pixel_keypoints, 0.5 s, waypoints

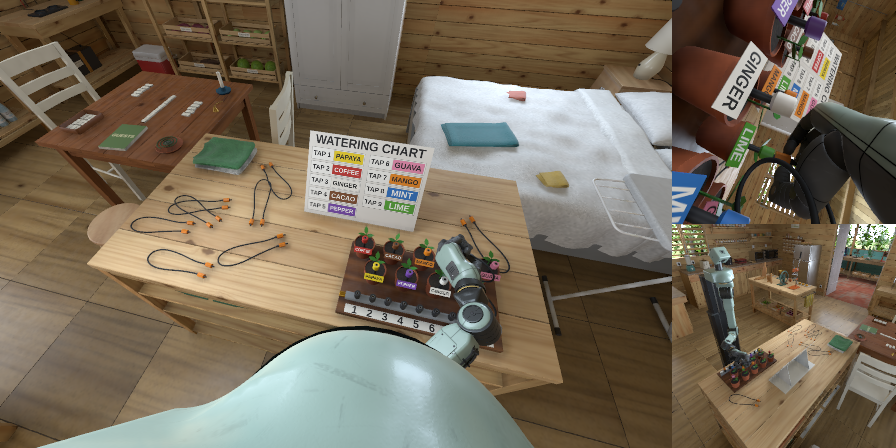R 376 75 779, 70 -32 63, -66 -62 42, 9, tips 22 36 129, 24 76 131, 8 53 90, -14 48 80. Base. Camera 1628, 0 -61 -79

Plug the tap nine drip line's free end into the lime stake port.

R610564499t500500500i500500500m500500500r500500500
